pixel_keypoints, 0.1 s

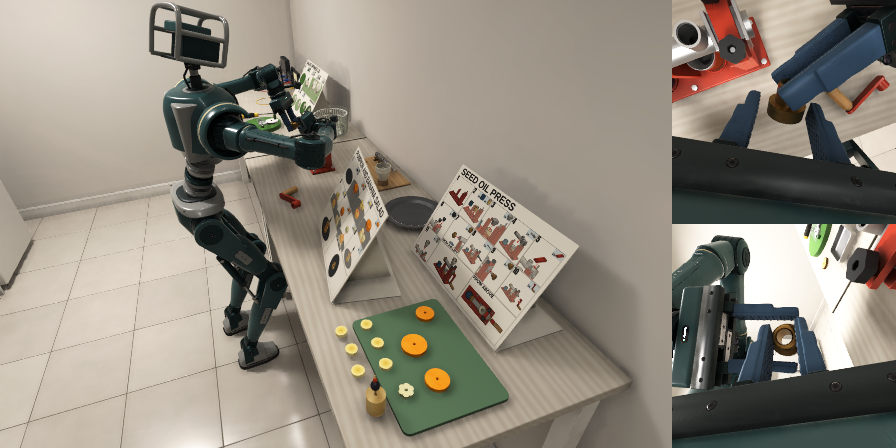R -146 -393 1594, -56 -32 76, 43 67 60, 22. L -172 -388 1606, 38 81 44, -25 55 -80, 48. Base. Camera 785, -5 -83 -55

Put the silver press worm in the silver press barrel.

R478355500460344502464354498 L443310500453358500459349500 B500500500
